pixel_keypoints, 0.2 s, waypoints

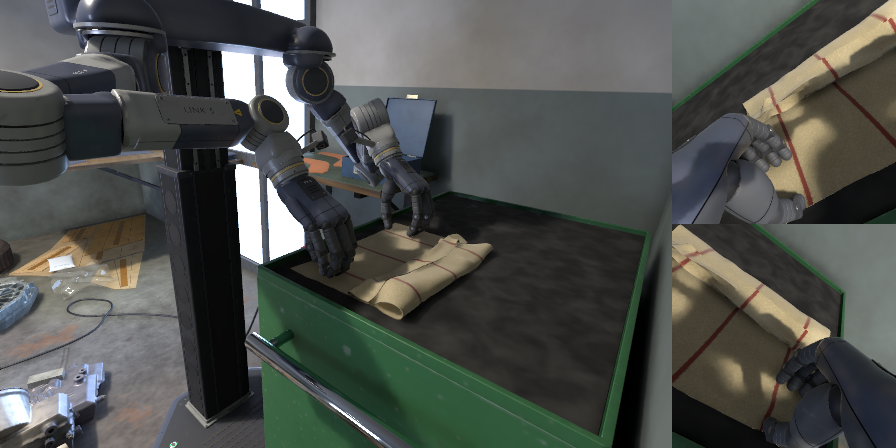R -12 57 591, 4 92 40, 75 23 -61, 38, tips 15 20 124, 21 73 125, 4 74 125, -13 74 122, -28 76 109. L 131 5 745, -8 96 26, -75 -23 62, 39, tips 15 -19 124, 21 -73 125, 4 -73 125, -12 -74 121, -27 -76 110. Base. Camera 1233, 3 -94 -34

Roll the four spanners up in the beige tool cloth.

R490448496484549489503560505t501514497i500492499m500496499r500495500l500495500 L573416497555501494576510502t501489499i500504500m500502500r500505500l500506500 B500500500
